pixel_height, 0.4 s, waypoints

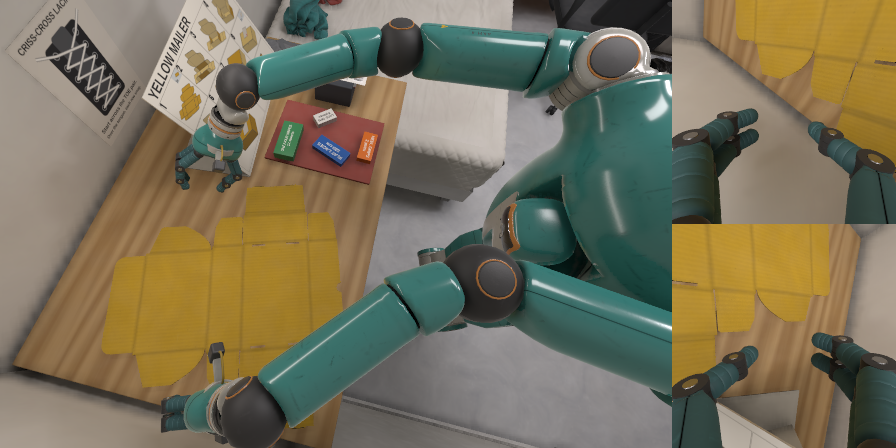R -254 595 307, -47 81 -35, -85 -53 -7, 53, tips 0 -35 145, 12 36 146, -12 36 146. L -199 586 -104, -55 83 -10, 82 56 15, 50, tips 0 33 145, 12 -34 146, -12 -34 146. Base. Camera 741, 5 94 34, 100 -5 0

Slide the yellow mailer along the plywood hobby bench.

R204182145500500501496t500501501i500498501m500498501 L199400155500500500500t500501500i500501500m500501500 B500500500
